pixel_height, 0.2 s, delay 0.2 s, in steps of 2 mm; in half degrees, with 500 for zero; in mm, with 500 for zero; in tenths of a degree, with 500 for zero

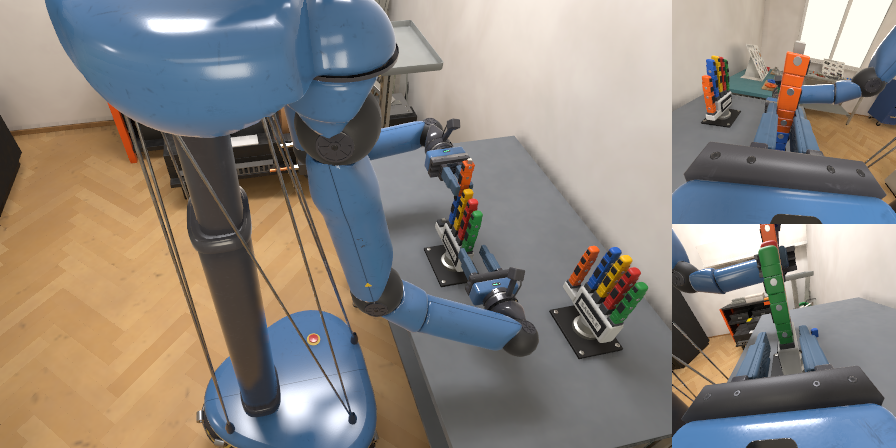R 325 841 721, -21 0 98, 98 0 21, 42. L 300 741 840, 22 0 -98, -98 0 -22, 22. Base. Camera 1770, 1 72 70, 100 -1 0

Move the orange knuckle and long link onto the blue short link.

R473253464 L462182522500500500479 B500500500
